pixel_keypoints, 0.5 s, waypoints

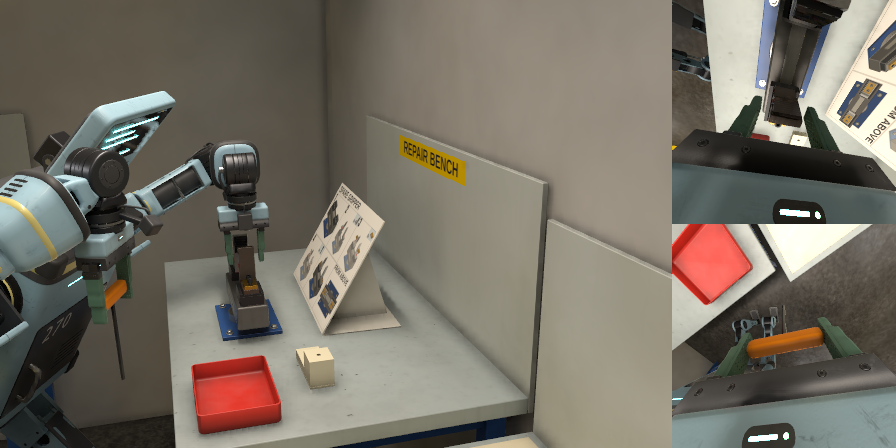R -347 123 1060, 2 96 28, -9 28 -95, 89. L -209 77 1571, 3 96 27, 97 -10 24, 60. Base. Camera 1546, -2 -96 -28

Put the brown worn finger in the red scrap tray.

R269506500290598496264635505 L406484503
